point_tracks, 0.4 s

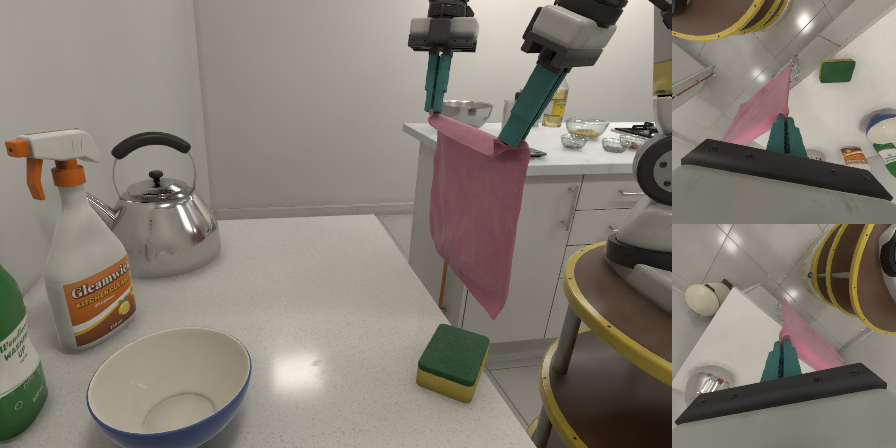R 176 -213 797, -10 98 20, 91 17 -39, 4. L 223 -113 555, -28 76 59, -71 25 -66, 4. Camera 1278, 3 -93 -38
0: (442.5, 33.9, 0.774)
1: (426.2, 104.1, 0.802)
2: (439.2, 105.0, 0.793)
10: (569.9, 36.1, 0.484)
11: (509.0, 133.6, 0.547)
12: (517.5, 131.4, 0.563)

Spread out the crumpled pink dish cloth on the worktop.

0: (437.9, 34.6, 0.775)
1: (422.5, 104.7, 0.803)
2: (433.5, 105.6, 0.796)
10: (564.4, 37.0, 0.481)
11: (503.8, 135.4, 0.543)
12: (512.8, 133.0, 0.559)
